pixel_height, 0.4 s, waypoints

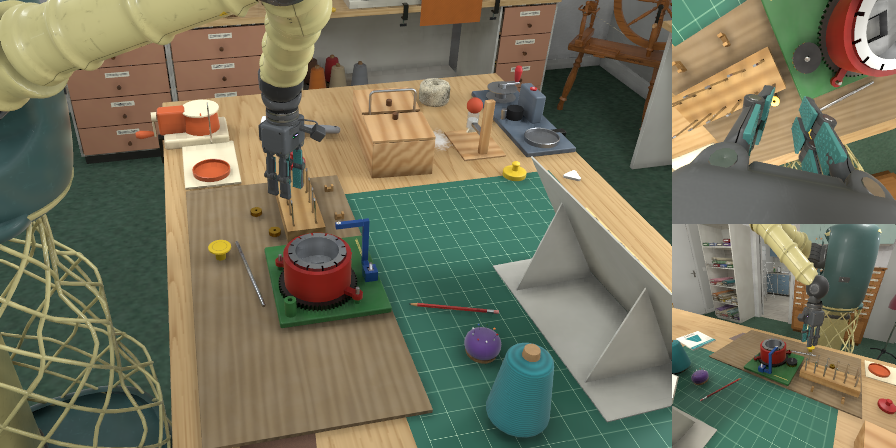R -101 753 1191, 0 100 0, -48 0 -88, 35. Base. Camera 919, 0 58 81, 100 0 0

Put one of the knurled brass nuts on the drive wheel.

R270181156501443501500 B500500500
